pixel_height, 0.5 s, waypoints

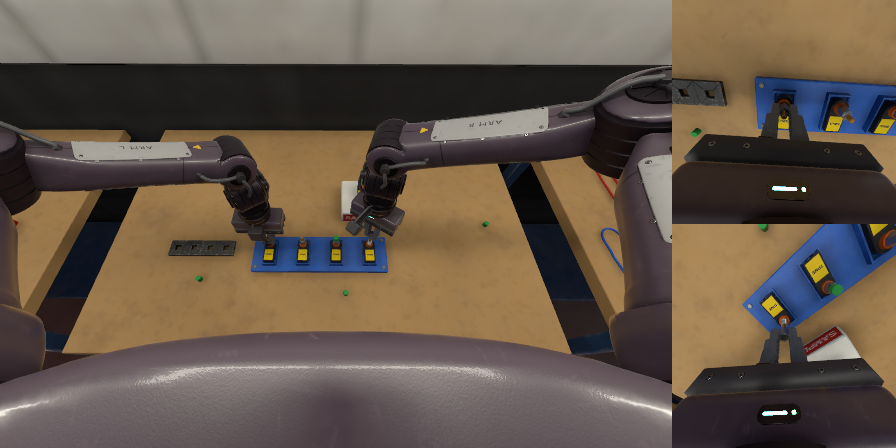R 91 606 326, 1 100 0, -82 0 57, 13. L -179 642 327, 0 100 0, 100 0 -3, 13. Base. Head 0 60. Camera 704, 0 86 50, 100 0 0

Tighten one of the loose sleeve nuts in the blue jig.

R370237070501500500487 L267238062500627500487 B500500500 E501500
